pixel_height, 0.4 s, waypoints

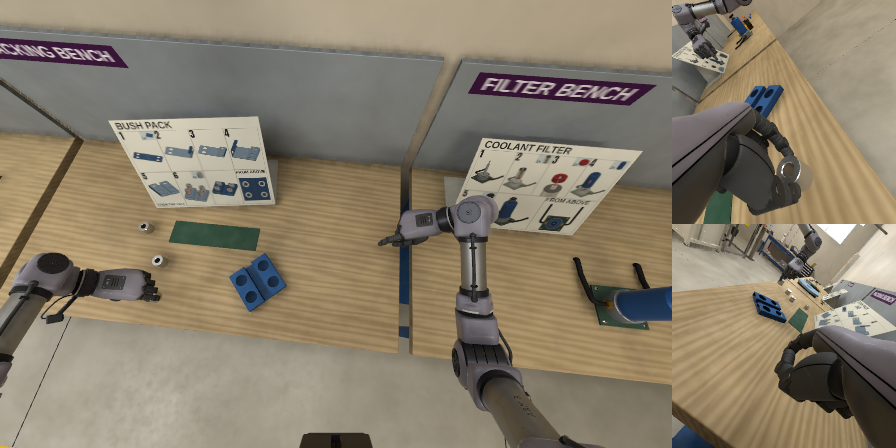R 189 710 223, -18 98 0, -98 -18 0, 0, tips 33 78 94, 26 110 121, 5 40 64, -11 37 58, -27 36 54. L -529 750 75, -1 100 0, -100 -1 0, 16, tips 13 -24 124, 22 -65 126, 5 -44 68, -11 -40 61, -27 -38 55. Base. Head 0 69. Camera 831, 0 93 36, 100 0 0

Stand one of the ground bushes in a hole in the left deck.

R401240122500500500500t500500500i500500500m500500500r500500500l500499500 L180287084500500499485t504479494i498521493m500500496r500499496l500499498 B500500500 E500500
